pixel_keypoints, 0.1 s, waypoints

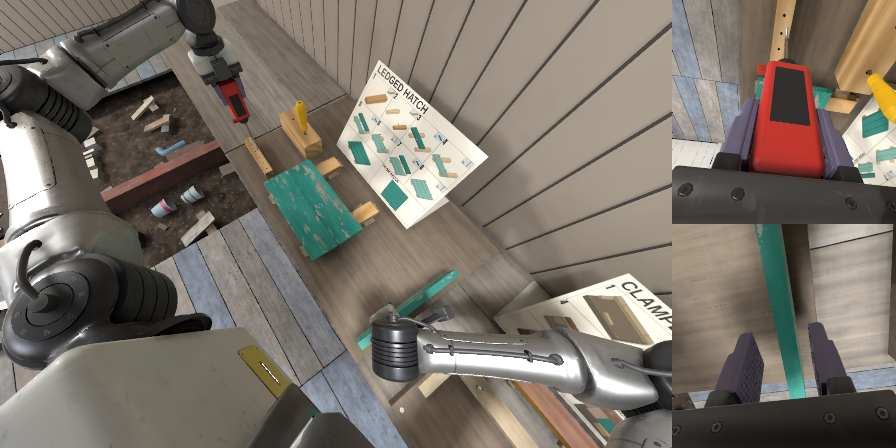R 134 228 514, 24 21 95, 55 77 -31, 42. L -276 -343 592, 7 48 88, 84 -51 21, 42. Base. Head 41 68. Camera 714, 0 -38 -93

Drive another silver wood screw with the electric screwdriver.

R557668500 L397233443429310452411322455 B500500500 E498500
